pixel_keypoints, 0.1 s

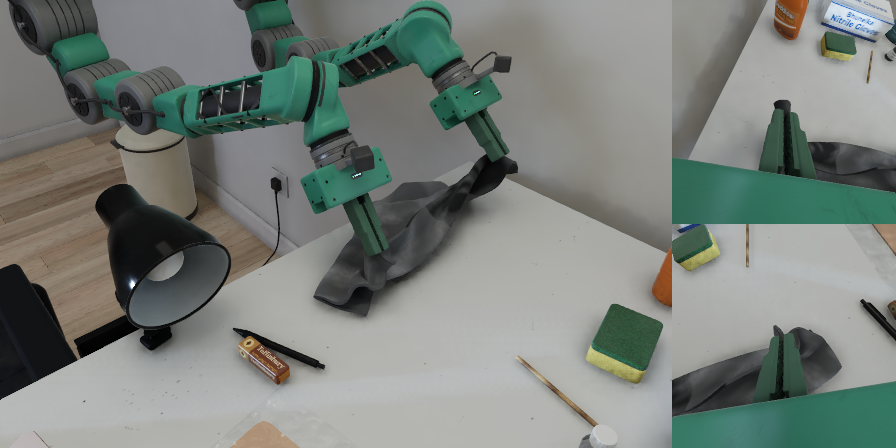R 60 44 752, 40 91 4, -77 36 -53, 3. L 268 -102 889, 51 86 -3, -71 41 -57, 5. Base. Camera 1290, 0 -81 -58

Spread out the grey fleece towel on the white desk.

R492371484537488475521499473 L619268487653369487663360490 B500500500
